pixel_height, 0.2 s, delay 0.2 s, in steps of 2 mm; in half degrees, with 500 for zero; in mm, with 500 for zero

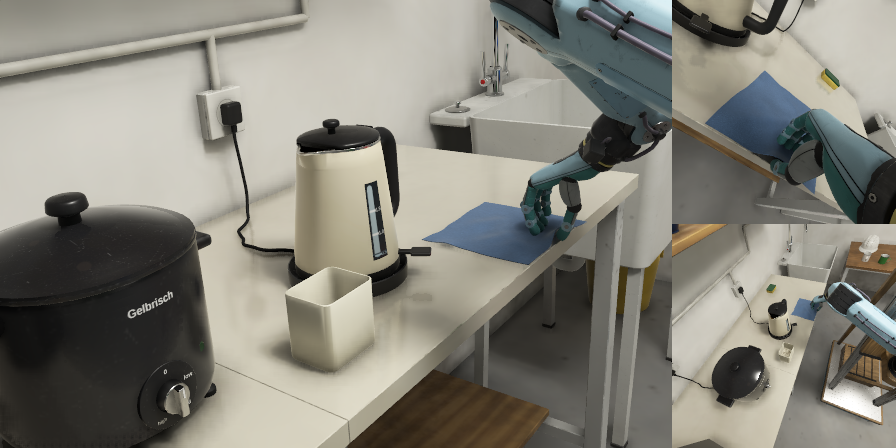R 314 442 1065, -4 100 4, -78 -6 63, 25, tips 15 26 124, 21 66 125, 4 66 125, -12 67 122, -28 69 109. Camera 1276, -3 36 93, 100 7 0

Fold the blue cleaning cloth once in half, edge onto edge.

R550228417502500503495t500501500i500496500m500493500r500494500l501493500
